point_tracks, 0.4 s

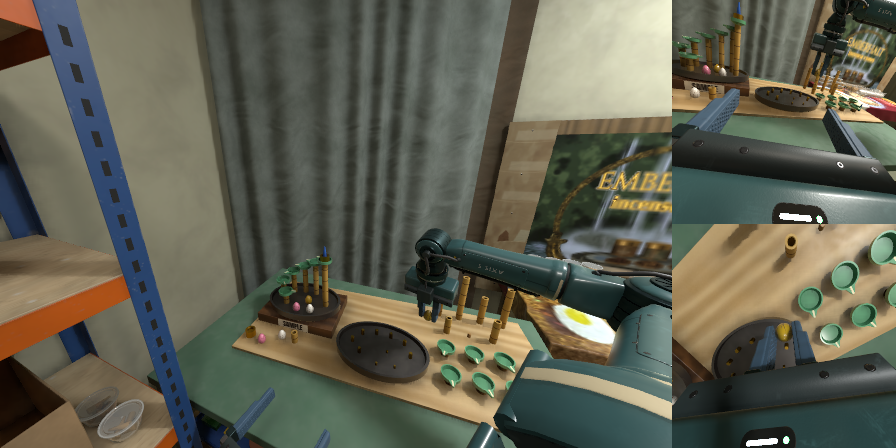R 239 232 580, 13 89 44, 77 19 -61, 21. L -70 318 367, 54 -33 78, 84 16 -51, 110. Base. Head -38 18. Camera 527, 0 -95 -31
0: (430.0, 276.4, 0.527)
1: (419.3, 309.3, 0.592)
2: (435.6, 316.3, 0.567)
10: (225.0, 515.5, 0.273)
11: (324.9, 443.5, 0.334)
12: (265.1, 395.0, 0.400)
base: (0.000, 0.000, 0.000)
head: (-0.662, 0.313)

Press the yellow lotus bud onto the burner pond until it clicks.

0: (396.3, 283.0, 0.510)
1: (389.4, 316.4, 0.575)
2: (403.7, 323.5, 0.551)
10: (225.0, 515.5, 0.273)
11: (324.8, 443.6, 0.334)
12: (265.1, 395.1, 0.400)
